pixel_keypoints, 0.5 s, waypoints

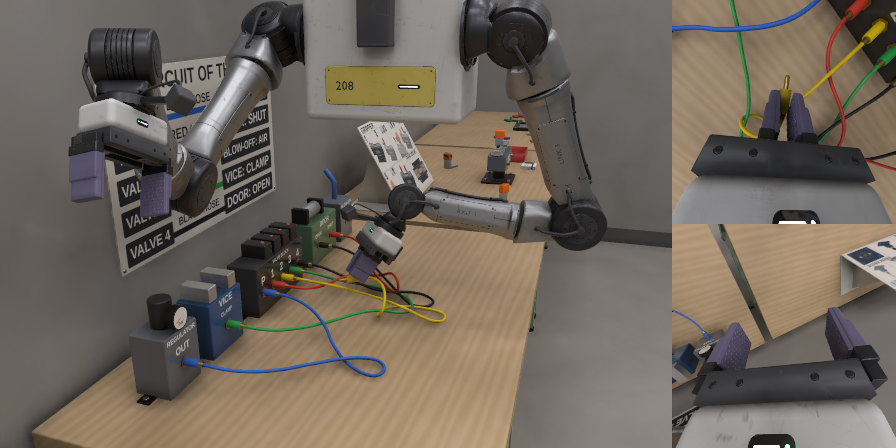R -246 -29 711, 4 98 -18, -43 -15 -89, 94. L 45 97 1252, -55 83 11, -27 -30 92, 13. Base. Camera 585, -2 -95 -32

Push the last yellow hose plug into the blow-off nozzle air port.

R290315500 L560462624529518635529523646 B500500500
